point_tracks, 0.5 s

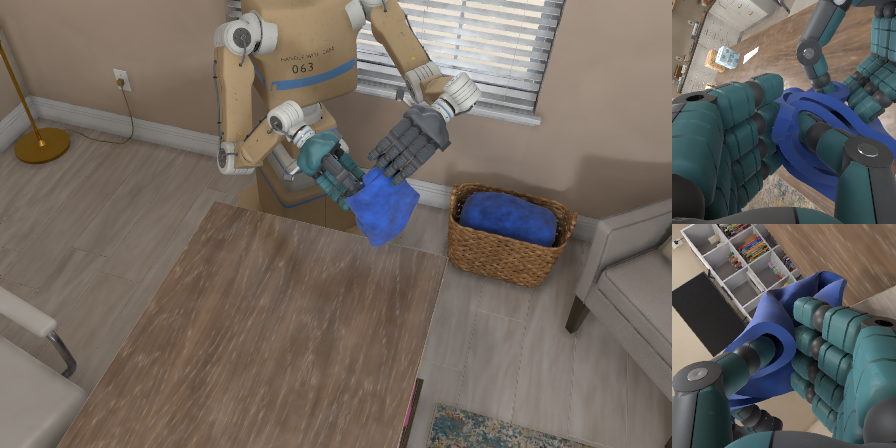R 48 -86 1663, 68 73 -7, 5 5 100, 17, tips 0 -23 180, 43 20 184, 14 20 184, -14 20 184, -43 20 184. L 127 -145 1584, -71 70 -7, -9 1 100, 6, tips 0 21 180, 43 -11 183, 14 -11 183, -14 -11 183, -43 -11 183. Camera 2145, 0 -68 -73
0: (322.1, 156.6, 1.671)
1: (353.5, 189.2, 1.644)
2: (353.8, 190.7, 1.681)
3: (0.000, -0.023, 0.180)
4: (0.043, 0.020, 0.184)
5: (0.014, 0.020, 0.184)
6: (-0.014, 0.020, 0.184)
7: (-0.043, 0.020, 0.184)
10: (420.6, 130.6, 1.593)
11: (385.7, 164.7, 1.597)
12: (387.5, 163.6, 1.571)
13: (0.000, 0.021, 0.180)
14: (0.043, -0.011, 0.183)
15: (0.014, -0.011, 0.183)
16: (-0.014, -0.011, 0.183)
17: (-0.043, -0.011, 0.183)

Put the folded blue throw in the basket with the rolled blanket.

0: (319.8, 154.5, 1.667)
1: (351.2, 187.3, 1.641)
2: (351.9, 188.2, 1.678)
3: (0.000, -0.024, 0.180)
4: (0.043, 0.019, 0.184)
6: (-0.014, 0.021, 0.184)
7: (-0.043, 0.019, 0.184)
10: (420.6, 130.5, 1.593)
11: (385.9, 164.5, 1.594)
12: (387.3, 163.7, 1.574)
13: (0.000, 0.007, 0.175)
14: (0.043, -0.005, 0.181)
15: (0.014, -0.005, 0.181)
16: (-0.014, -0.005, 0.181)
17: (-0.043, -0.005, 0.181)
